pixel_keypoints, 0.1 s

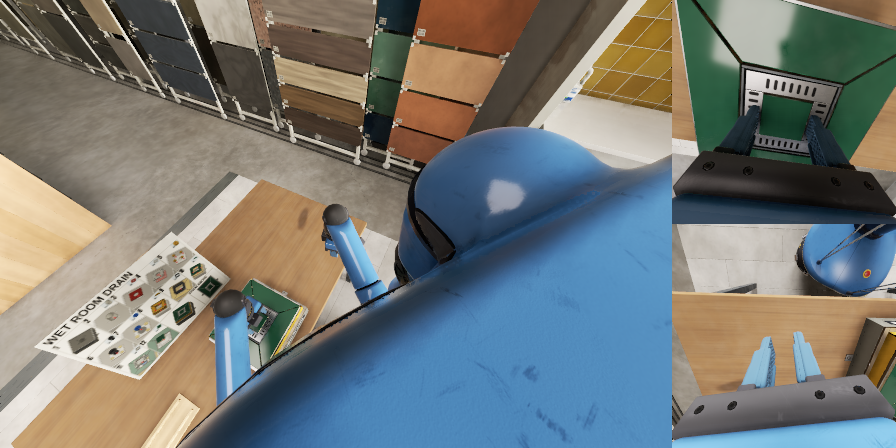R -2 99 850, 0 55 84, -25 81 -53, 26. L -276 330 769, 0 55 84, 44 -75 49, 62. Base. Camera 942, 0 -54 -84

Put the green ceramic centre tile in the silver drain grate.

L407631500428623503411661496
